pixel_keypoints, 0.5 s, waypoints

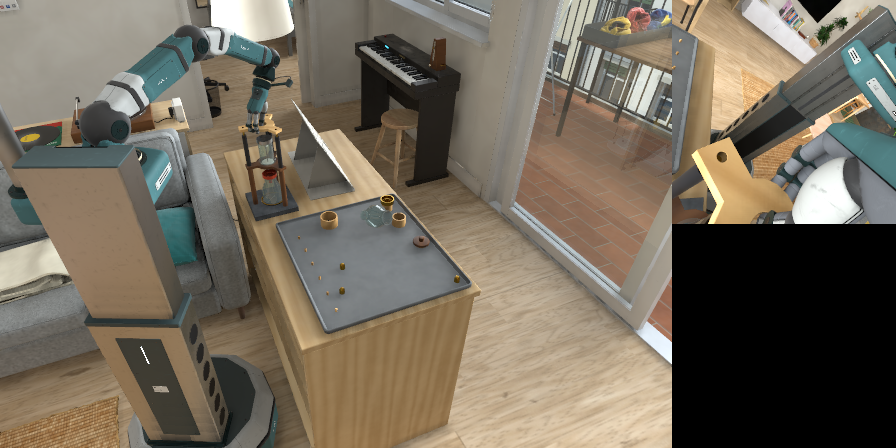R -276 -340 1657, -9 76 65, -36 58 -73, 20, tips 15 27 124, 22 62 125, 4 62 125. Base. Camera 1094, -4 -79 -62

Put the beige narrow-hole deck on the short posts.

R421312503423356499420360506t501523493i500488496m500490496 B500500500
